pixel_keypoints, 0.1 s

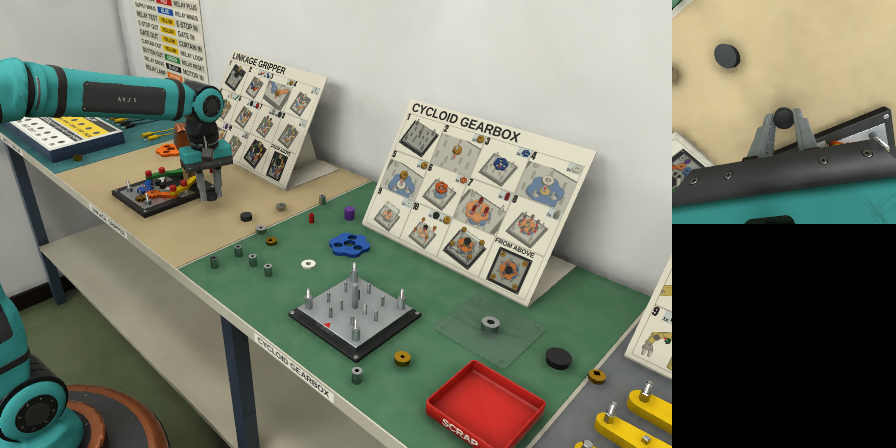R -299 -73 1340, 0 87 50, -87 25 -42, 26. Base. Camera 1498, 0 -87 -50

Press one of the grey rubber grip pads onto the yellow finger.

R368376495378446492370448500
